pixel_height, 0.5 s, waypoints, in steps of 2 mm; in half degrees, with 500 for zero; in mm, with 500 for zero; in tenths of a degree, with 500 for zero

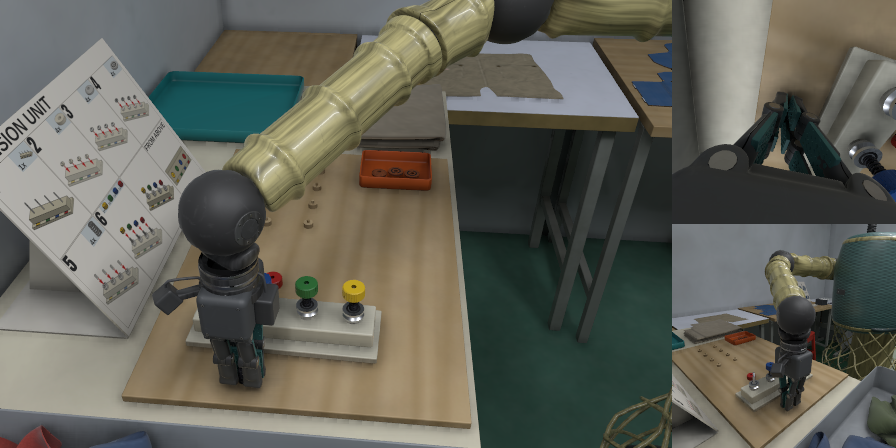R -115 592 526, 0 100 0, 15 0 99, 5. Base. Camera 1426, 0 58 81, 100 0 0

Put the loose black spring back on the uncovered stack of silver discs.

R237345436500500500501 B500500500
